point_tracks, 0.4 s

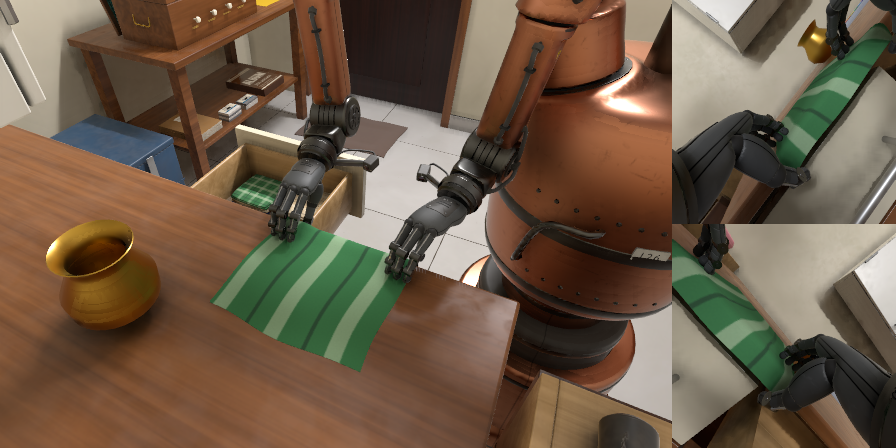R -60 11 681, -20 96 19, -32 12 -94, 53, tips 12 8 104, 18 74 105, 3 74 105, -11 73 103. L 98 60 624, -35 90 26, 57 -2 82, 53, tips 13 -7 104, 18 -73 105, 4 -73 105, -11 -73 102. Camera 1319, -1 -74 -67
0: (310.9, 153.8, 0.659)
1: (305.7, 226.9, 0.715)
2: (286.8, 233.0, 0.646)
3: (0.012, 0.008, 0.104)
4: (0.018, 0.074, 0.105)
5: (0.003, 0.074, 0.105)
6: (-0.011, 0.073, 0.103)
10: (437.4, 187.9, 0.592)
11: (413.9, 262.4, 0.654)
12: (391.5, 267.7, 0.594)
13: (0.013, -0.007, 0.104)
14: (0.018, -0.073, 0.105)
15: (0.004, -0.073, 0.105)
16: (-0.011, -0.073, 0.102)

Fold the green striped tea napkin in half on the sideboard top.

0: (309.7, 153.0, 0.654)
1: (303.1, 227.1, 0.705)
2: (287.4, 232.2, 0.648)
3: (0.012, 0.015, 0.104)
4: (0.018, 0.066, 0.105)
5: (0.003, 0.066, 0.105)
6: (-0.011, 0.066, 0.102)
10: (436.9, 187.4, 0.588)
11: (411.5, 262.8, 0.644)
12: (393.1, 267.2, 0.595)
13: (0.013, -0.014, 0.104)
14: (0.018, -0.066, 0.105)
15: (0.004, -0.066, 0.105)
16: (-0.011, -0.064, 0.102)
